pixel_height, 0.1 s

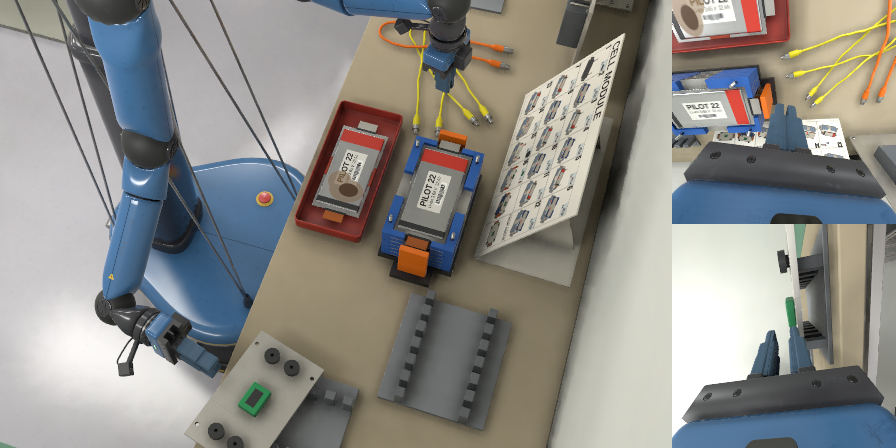R -249 1604 601, 84 -3 -55, 2 100 -3, 18. L 189 1482 1132, 5 100 -3, 56 0 83, 4. Base. Camera 1677, -1 87 48, 100 2 0

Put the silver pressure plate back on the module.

R208371054504500502500 L444082195500500500503 B500500500
